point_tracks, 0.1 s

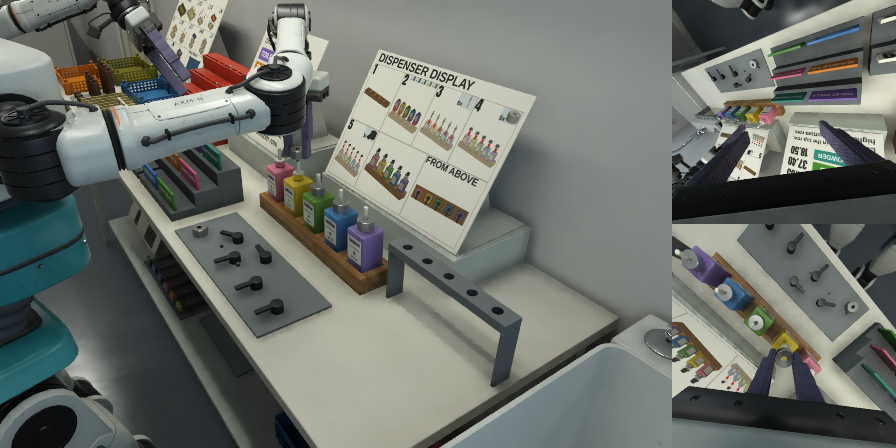R -81 -153 1132, 1 86 51, -94 -17 29, 30. L -355 -326 1245, 60 78 20, -32 0 95, 128. Base. Camera 1445, 0 -86 -51
0: (294.0, 93.7, 1.071)
1: (307.5, 151.4, 1.125)
2: (285.8, 148.3, 1.140)
10: (146.4, 37.4, 1.220)
11: (179.5, 89.0, 1.315)
12: (183.0, 73.1, 1.175)
base: (0.000, 0.000, 0.000)

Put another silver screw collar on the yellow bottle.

0: (294.1, 95.0, 1.073)
1: (301.0, 151.6, 1.132)
2: (292.3, 150.3, 1.138)
10: (146.4, 37.5, 1.221)
11: (179.5, 89.0, 1.315)
12: (183.0, 73.2, 1.175)
